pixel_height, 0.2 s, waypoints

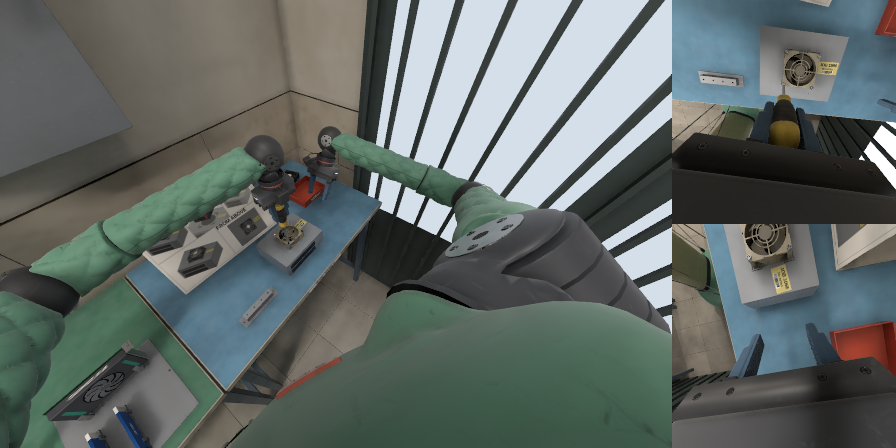R -71 605 654, -25 91 -34, -81 0 58, 60. L -169 511 460, -1 100 -1, 67 1 74, 29. Base. Head -38 50. Camera 769, 0 77 64, 100 0 0

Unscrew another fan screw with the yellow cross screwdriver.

R317193163 L280214254501464499471 B500500500
